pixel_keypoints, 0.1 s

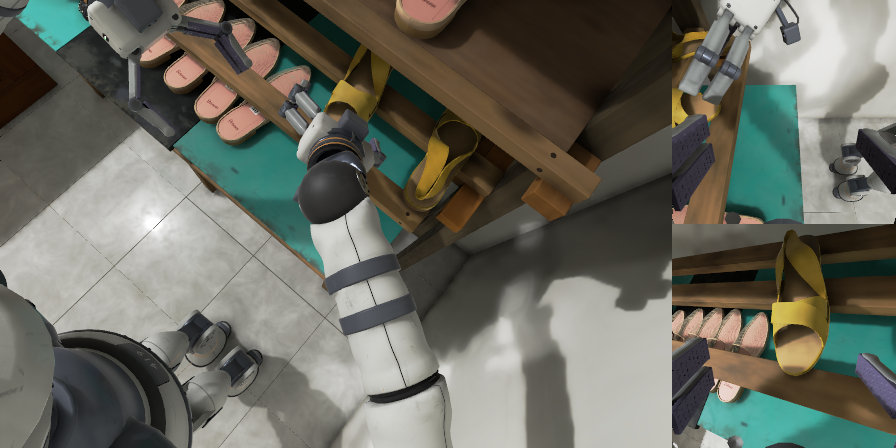R 2 -157 551, 2 -56 83, 83 47 30, 120. L -166 -162 486, 56 66 50, -64 73 -24, 120. Camera 726, 7 -26 -96

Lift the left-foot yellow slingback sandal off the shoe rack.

R485377500459305529539376483 L299189499335369500411267500
